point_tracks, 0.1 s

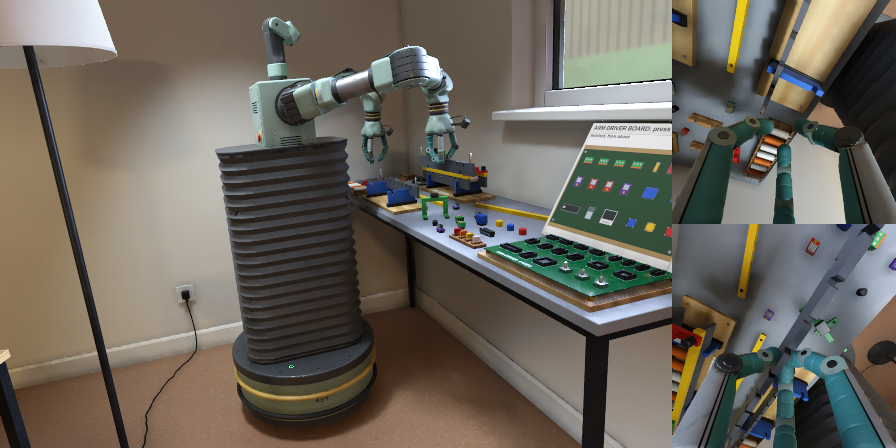R 341 -200 1487, 13 96 25, -96 19 -23, 3, tips 0 -13 145, 5 6 143, -5 6 143. L 148 -259 1832, 4 93 38, -33 37 -87, 29, tips 0 23 147, 20 -11 146, -20 -11 146. Base. Camera 1093, -10 -97 -24
0: (438.7, 122.7, 1.457)
1: (444.8, 160.1, 1.489)
2: (438.3, 161.2, 1.484)
3: (0.000, -0.013, 0.145)
4: (0.005, 0.006, 0.143)
5: (-0.005, 0.006, 0.143)
10: (372.2, 127.0, 1.787)
11: (370.9, 159.0, 1.811)
12: (374.1, 155.9, 1.853)
13: (0.000, 0.023, 0.147)
14: (0.020, -0.011, 0.146)
15: (-0.020, -0.011, 0.146)
base: (0.000, 0.000, 0.000)

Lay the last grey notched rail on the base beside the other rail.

0: (417.9, 122.0, 1.510)
1: (424.5, 158.0, 1.544)
2: (417.6, 159.3, 1.538)
3: (0.000, 0.005, 0.134)
4: (-0.012, -0.007, 0.129)
5: (0.012, -0.006, 0.129)
10: (362.3, 126.5, 1.846)
11: (363.3, 157.5, 1.872)
12: (362.2, 154.2, 1.917)
14: (0.020, -0.011, 0.147)
15: (-0.020, -0.011, 0.147)
